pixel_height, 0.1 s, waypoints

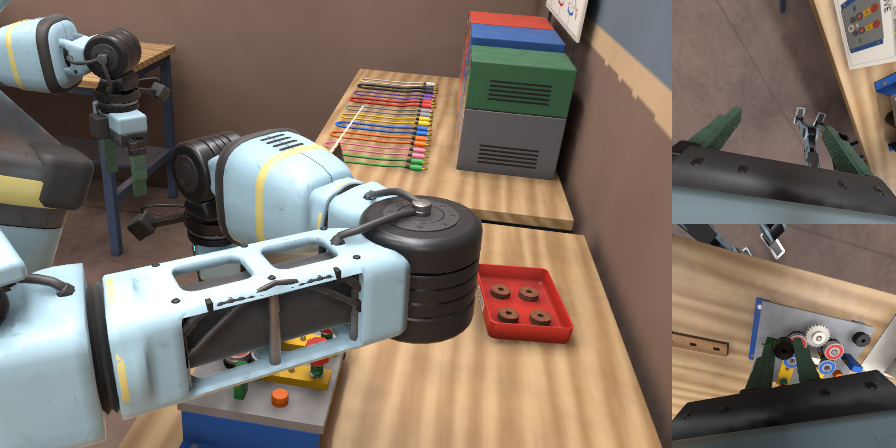R -123 487 686, 0 100 -1, -28 1 96, 27. L -334 446 1033, 0 100 0, 62 0 -78, 110. Base. Camera 654, 2 45 89, 100 -6 0

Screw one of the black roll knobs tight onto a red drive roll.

R230311168500459500473 L124175208500500500500 B500500500
